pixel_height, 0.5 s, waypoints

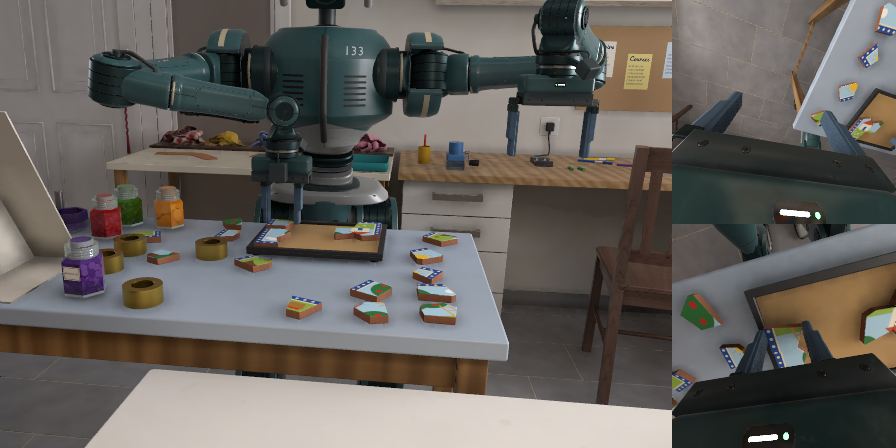R -101 303 1141, 0 100 0, 99 0 -12, 49. L 358 141 997, 0 100 0, -100 0 3, 110. Base. Camera 343, 0 27 96, 100 -2 0

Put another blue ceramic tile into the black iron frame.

R280219032500500500494 L547148202 B500500500
